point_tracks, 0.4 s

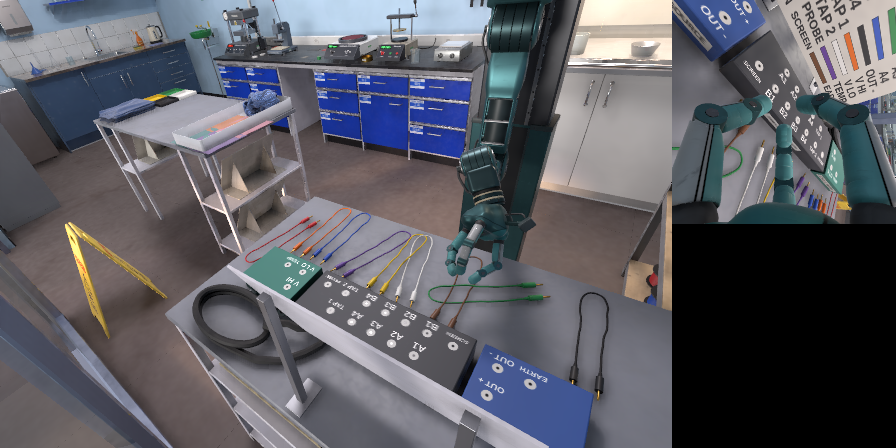R 261 97 697, -49 85 -19, -87 -48 9, 30, tips 0 -23 153, 20 12 153, -20 12 153. Base. Camera 1503, -12 -79 -60
0: (485.9, 220.6, 0.719)
1: (473.2, 276.3, 0.695)
2: (451.2, 264.4, 0.699)
3: (0.000, -0.023, 0.153)
4: (0.020, 0.012, 0.153)
5: (-0.020, 0.012, 0.153)
base: (0.000, 0.000, 0.000)

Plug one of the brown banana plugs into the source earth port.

0: (483.3, 234.6, 0.743)
1: (471.1, 289.1, 0.718)
2: (449.7, 277.4, 0.723)
